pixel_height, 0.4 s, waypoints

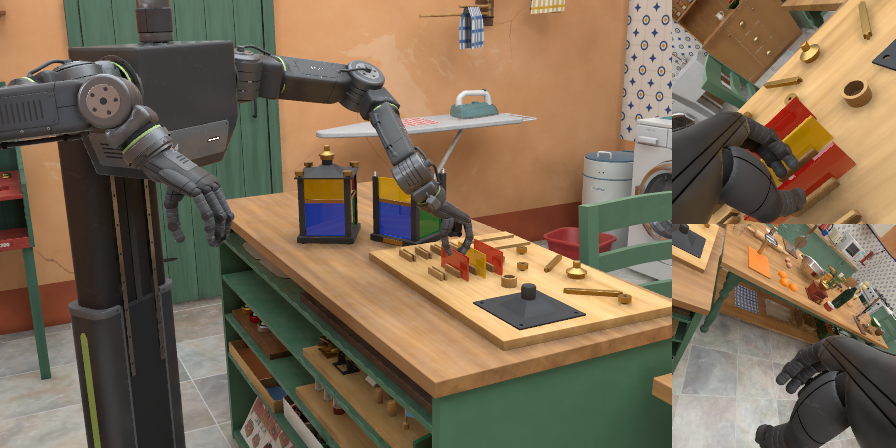R -189 271 958, 0 100 0, 98 0 -17, 40, tips 13 13 104, 18 66 105, 3 66 106, -10 66 102, -23 68 92. L 243 496 1571, 0 100 0, -93 0 -36, 18, tips 13 -24 104, 20 -54 105, 5 -54 105, -8 -33 56, -18 -32 50. Base. Camera 572, -1 26 96, 100 3 0

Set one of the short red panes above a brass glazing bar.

R198234301500500500501t500500500i500500500m500500500r500501500l500500500 L455254065500500500497t500497499i500501500m500501500r500499500l500499499 B500500500
